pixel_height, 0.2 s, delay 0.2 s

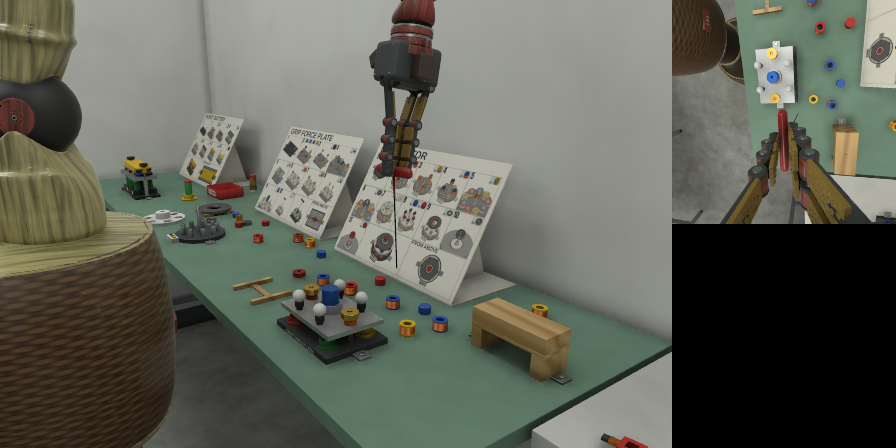R 88 144 824, -13 98 -14, 83 19 52, 11. Base. Camera 449, 0 28 96, 100 1 0

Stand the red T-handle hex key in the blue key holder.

R338161306500500501489 B500500500
